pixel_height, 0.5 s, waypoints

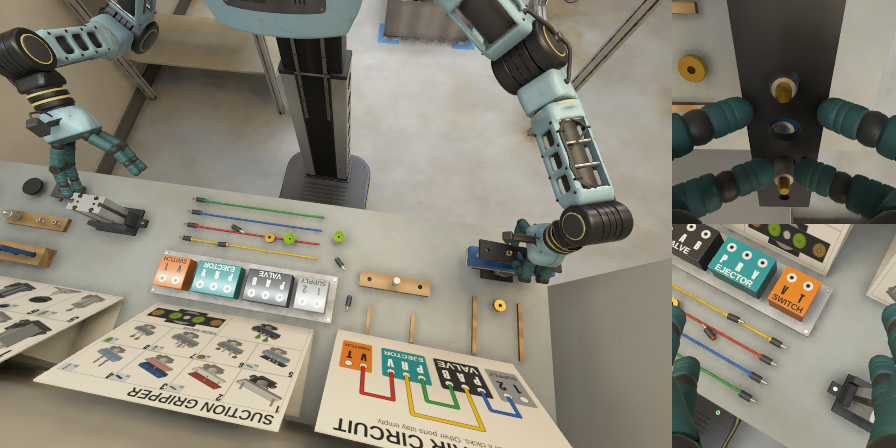R -483 517 291, 23 74 -63, -94 0 -34, 112, tips 19 -66 131, 19 66 131, -19 66 131, -19 -66 131. L 392 683 161, 0 100 0, 16 0 99, 31, tips 19 24 108, 19 -23 109, -19 -13 105, -19 13 105. Base. Camera 803, -4 94 34, 100 4 0

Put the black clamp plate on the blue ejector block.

R103176286t500500500i500500500m500500500r500500500 L517257113500500500485t500492496i500511494m500500500r500500500 B500500500
